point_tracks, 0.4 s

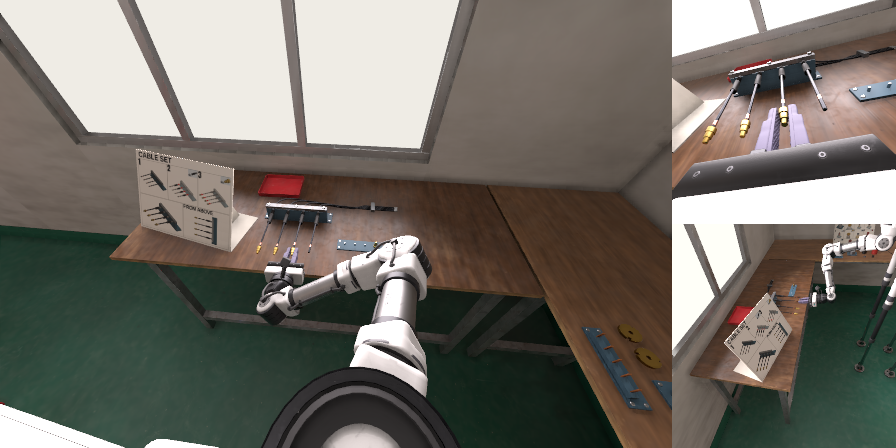R -146 94 825, 8 -57 82, 100 5 -6, 14. Base. Camera 1477, 0 -70 -71
0: (282.2, 277.9, 0.727)
1: (286.5, 250.6, 0.827)
2: (296.5, 251.2, 0.824)
base: (0.000, 0.000, 0.000)

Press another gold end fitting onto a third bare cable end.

0: (282.9, 275.1, 0.735)
1: (289.1, 248.6, 0.834)
2: (295.0, 248.9, 0.833)
